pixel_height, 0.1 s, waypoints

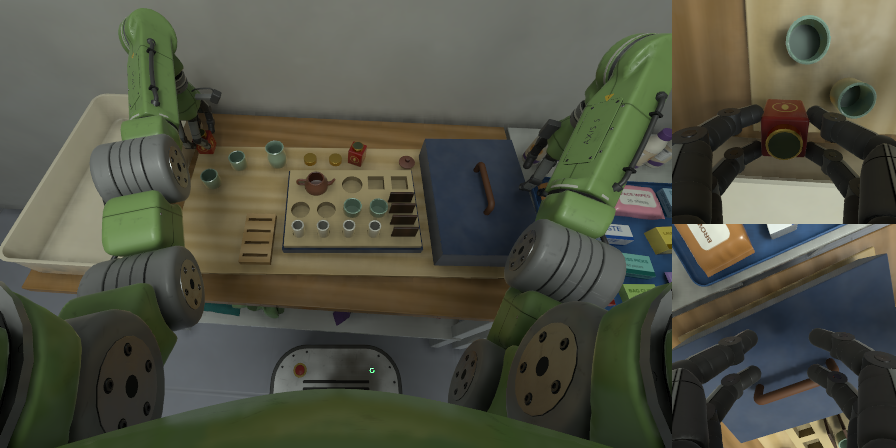R 421 523 387, 0 100 0, -40 0 -92, 44, tips 18 -30 147, 18 30 147, -18 30 147, -18 -30 147. L -343 586 561, 0 100 1, -2 1 -100, 35, tips 19 26 146, 18 -25 146, -18 -26 146, -18 26 146. Base. Head 0 62. Camera 685, 0 88 47, 100 0 0

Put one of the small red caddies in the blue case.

R535176162500501500501t500499499i500500500m500501500r500501500 L204132122499500500485t500493498i500510497m500511497r500490497 B501500500 E501500
